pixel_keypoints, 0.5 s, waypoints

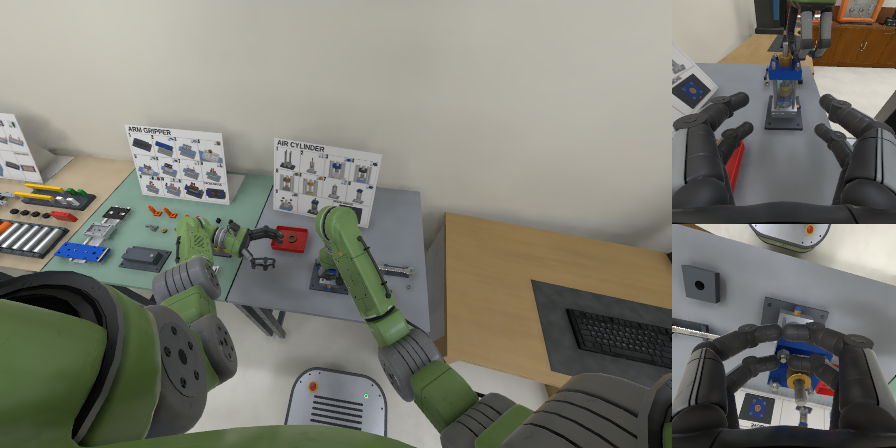R 2 148 742, 0 59 81, -99 9 -6, 0, tips 18 -8 129, 18 6 129, -18 11 130, -18 -13 131. L -193 84 777, 96 26 13, -14 80 -58, 72, tips 18 44 147, 18 -44 147, -18 -43 147, -18 44 146. Base. Camera 839, 0 -59 -81

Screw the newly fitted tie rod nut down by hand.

R500543500505571500493573499t500493502i500510502m500505500r500496500 L401524499434555503443522496t500500500i500500500m500500500r500500501 B500500500
